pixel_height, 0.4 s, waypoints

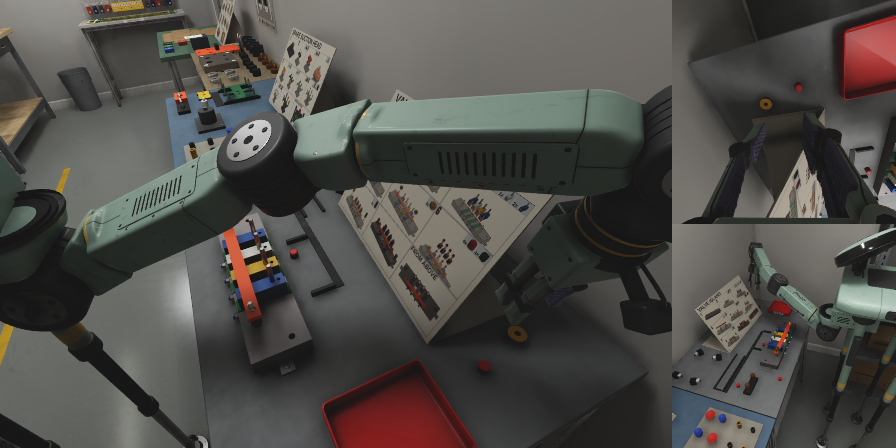R 225 354 263, -3 97 25, -99 1 -16, 46. Base. Camera 517, -4 64 77, 100 6 0

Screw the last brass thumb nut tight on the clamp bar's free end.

R537310093507484494500 B500500500
